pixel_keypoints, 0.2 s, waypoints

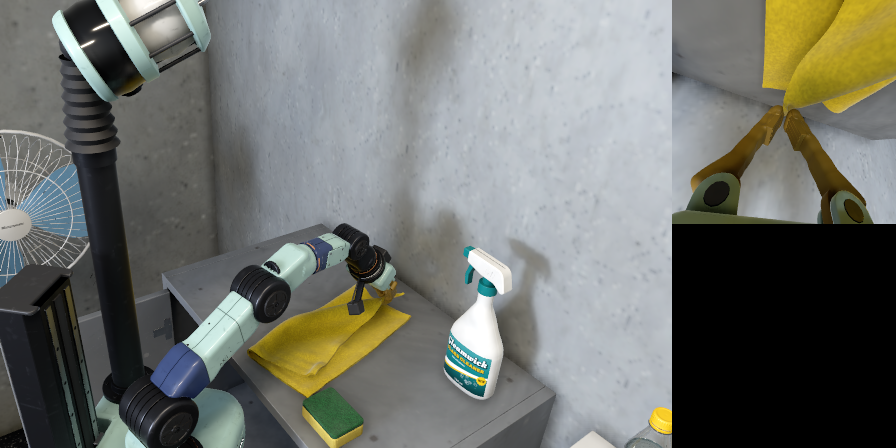R 103 137 1237, 35 47 81, -77 -35 54, 3. Camera 797, 5 -87 -49

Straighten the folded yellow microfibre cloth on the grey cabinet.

R537582511560622507549613510
